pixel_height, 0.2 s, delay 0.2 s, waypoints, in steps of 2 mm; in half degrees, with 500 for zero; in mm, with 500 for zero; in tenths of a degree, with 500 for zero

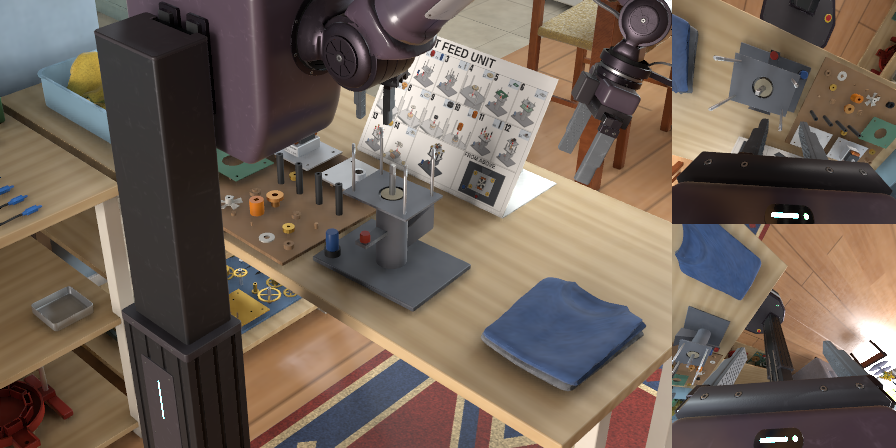R 323 705 1229, -38 91 -14, -2 -16 -99, 110. L 57 851 1654, 0 100 0, -88 0 48, 43. Base. Camera 1914, -1 55 84, 100 1 0

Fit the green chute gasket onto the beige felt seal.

R575157604500500500500 L342096528499471501500 B500500500
